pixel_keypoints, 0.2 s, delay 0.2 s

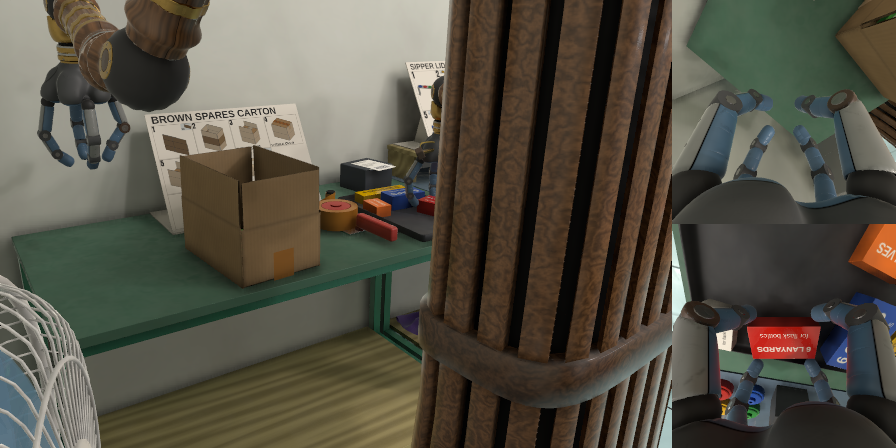R 273 -63 1553, -1 94 34, -7 -34 94, 108, tips 0 -64 179, 64 0 179, 0 63 179, -64 0 179. L -486 -135 1150, -4 92 39, 83 -18 52, 50, tips 0 35 179, 35 0 179, 0 -35 179, -35 0 179. Base. Camera 1296, 1 -94 -33

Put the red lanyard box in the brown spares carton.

R605397500606473505597454495t500509500i491500500m500491500r509500501 L245305500272393501232400499i500500500m500500500r500500500 B500500500
